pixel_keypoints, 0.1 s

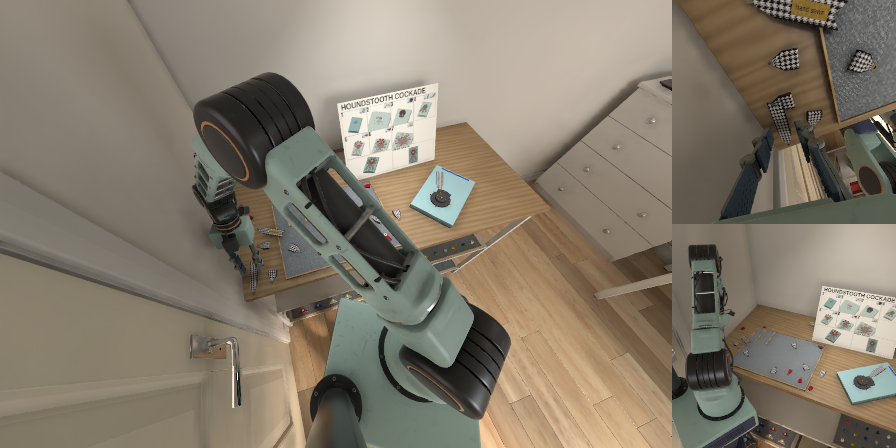R -271 136 708, 5 75 66, 99 -13 8, 40. Base. Camera 730, 0 -52 -86

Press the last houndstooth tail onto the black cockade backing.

R402523502404565501423561502 B500500500
